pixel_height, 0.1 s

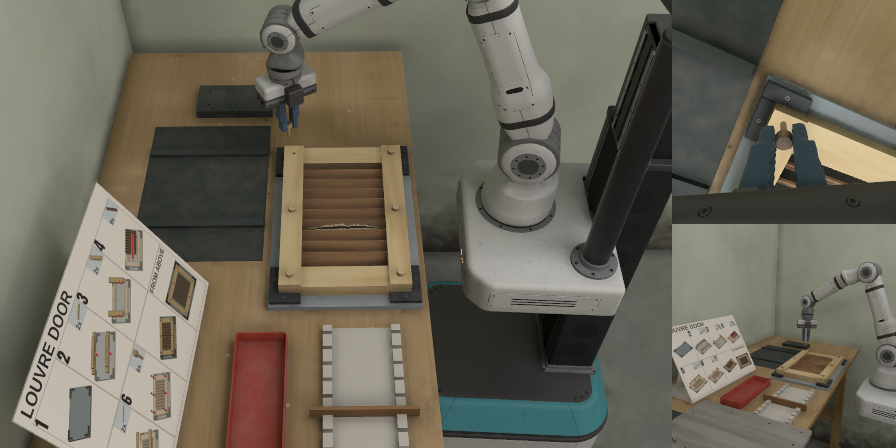R -99 1080 1210, 0 100 -1, 87 0 49, 13. Base. Camera 1175, 0 75 66, 100 0 0

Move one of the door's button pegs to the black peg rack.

R283116094501484500487 B500500500
